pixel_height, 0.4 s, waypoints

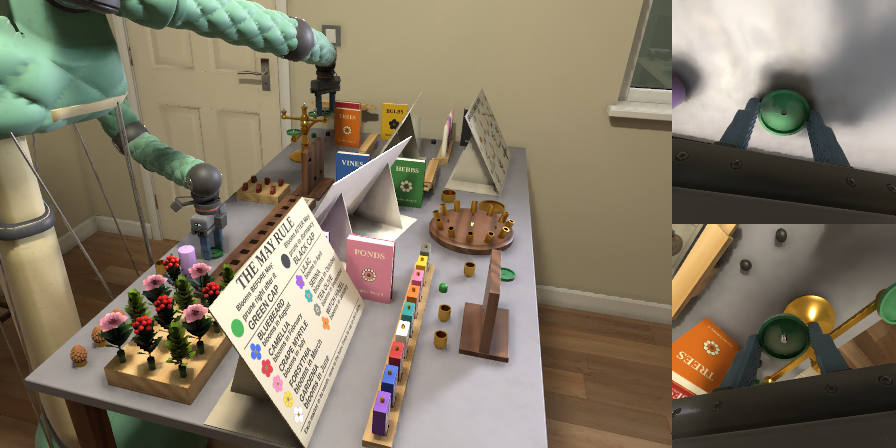R -38 552 1959, 0 100 0, -73 0 -68, 53. L -336 735 1230, 0 100 0, 29 0 96, 54. Base. Camera 750, 0 47 88, 100 0 0

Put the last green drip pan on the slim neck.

R324110198500499500515 L212249015500500500491 B500500500
